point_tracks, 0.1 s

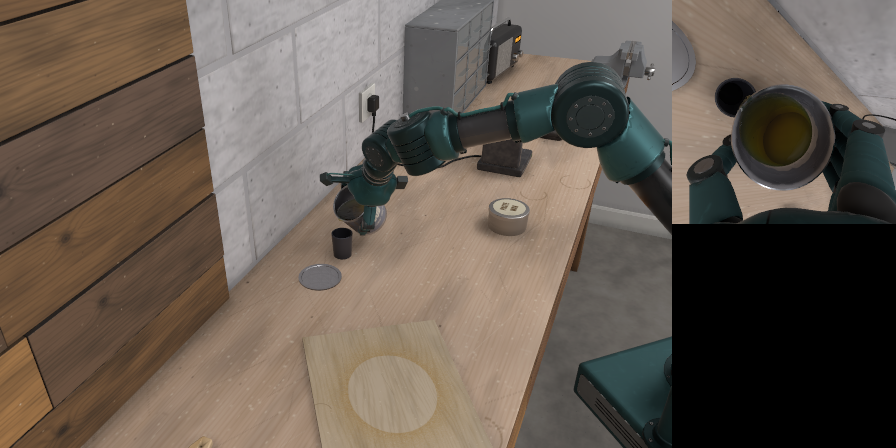R 56 -34 1392, -16 44 88, -6 -90 44, 79, tips 0 -50 144, 35 40 146, 12 47 146, -12 47 146, -35 40 146. Camera 799, -3 -85 -53
0: (372.4, 179.5, 1.286)
1: (362.5, 227.8, 1.370)
2: (358.8, 187.3, 1.413)
3: (0.000, -0.050, 0.144)
4: (0.035, 0.040, 0.146)
5: (0.012, 0.047, 0.146)
6: (-0.012, 0.047, 0.146)
7: (-0.035, 0.040, 0.146)

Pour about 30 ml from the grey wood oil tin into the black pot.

0: (371.9, 179.7, 1.285)
1: (362.1, 225.0, 1.373)
2: (358.8, 190.3, 1.410)
3: (0.000, -0.017, 0.139)
4: (0.035, 0.027, 0.145)
5: (0.012, 0.032, 0.145)
6: (-0.012, 0.032, 0.145)
7: (-0.035, 0.026, 0.145)
